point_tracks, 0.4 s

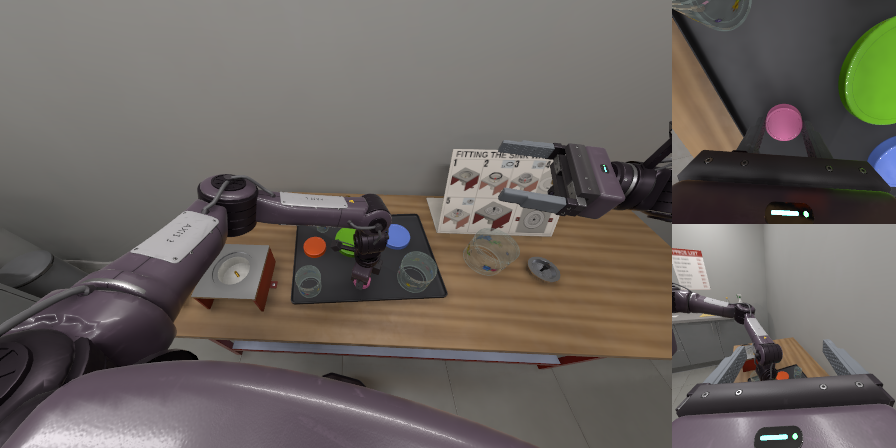R 284 -90 367, -93 -24 29, 36 -78 51, 110. L 84 169 704, 1 63 77, 38 -72 58, 52. Base. Camera 680, 0 -64 -77
0: (601.1, 182.0, 0.332)
1: (509.2, 196.9, 0.334)
2: (506.9, 144.4, 0.400)
10: (365.4, 257.0, 0.611)
11: (365.1, 267.1, 0.725)
12: (357.9, 286.8, 0.683)
base: (0.000, 0.000, 0.000)

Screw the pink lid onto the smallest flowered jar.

0: (613.8, 163.4, 0.310)
1: (513.5, 171.5, 0.324)
2: (511.8, 133.7, 0.373)
10: (363.1, 250.4, 0.594)
11: (363.2, 260.8, 0.708)
12: (357.6, 278.6, 0.674)
